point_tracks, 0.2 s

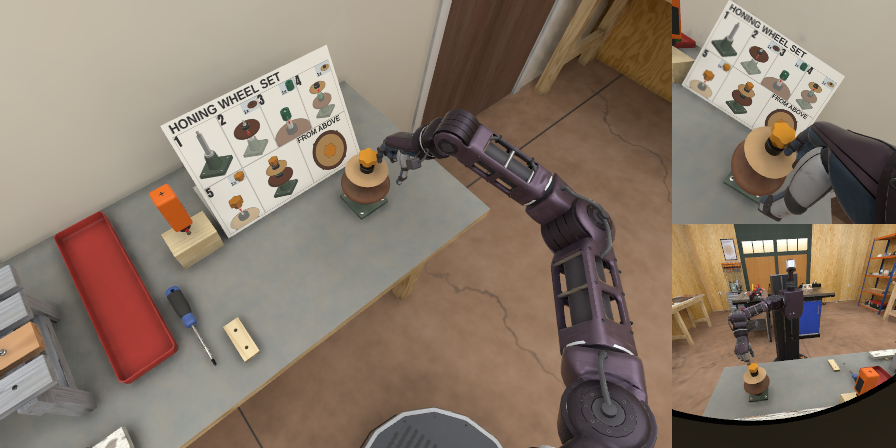R 116 -119 847, -15 58 80, -57 -71 41, 38, tips 13 4 104, 10 74 105, 5 37 62, -8 33 55, -18 33 50. Base. Camera 846, -1 -50 -87
0: (404.2, 125.5, 0.751)
1: (396.7, 177.3, 0.835)
2: (379.9, 159.9, 0.859)
3: (0.013, 0.004, 0.104)
4: (0.010, 0.074, 0.105)
5: (0.005, 0.037, 0.062)
6: (-0.008, 0.033, 0.055)
7: (-0.018, 0.033, 0.050)
base: (0.000, 0.000, 0.000)

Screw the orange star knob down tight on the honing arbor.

0: (393.6, 130.8, 0.744)
1: (386.9, 182.1, 0.829)
2: (370.9, 165.9, 0.851)
3: (0.013, 0.005, 0.104)
4: (0.012, 0.066, 0.105)
6: (-0.009, 0.033, 0.055)
7: (-0.018, 0.033, 0.049)
base: (0.000, 0.000, 0.003)
